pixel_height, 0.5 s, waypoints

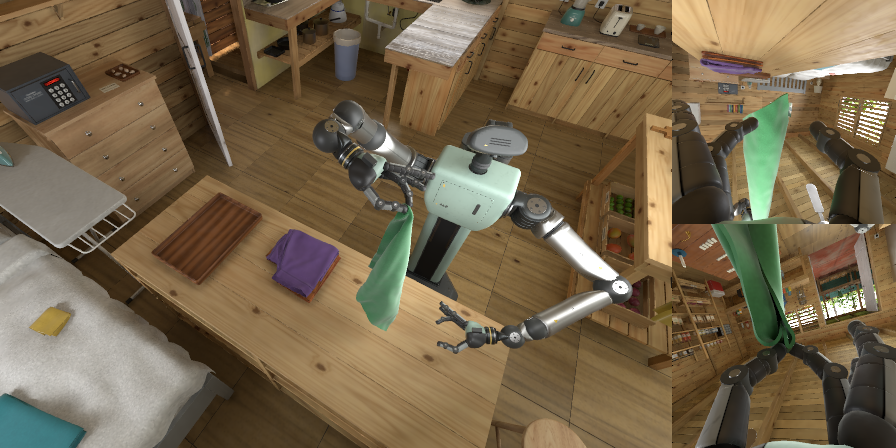R 161 531 457, 72 31 -62, 69 -22 69, 0, tips 0 -6 145, 23 78 145, 0 12 147, -23 88 141. L 405 1138 369, -96 25 13, -13 2 -99, 60, tips 0 40 145, 23 -101 130, 0 -38 147, -23 -101 130. Base. Camera 1312, 2 80 60, 100 -2 0

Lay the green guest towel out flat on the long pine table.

R401204781500500500499t500522488i500500500m500466480r500500500 L417314162500435510499t500500500i500498498m500500500r500499499 B500500500
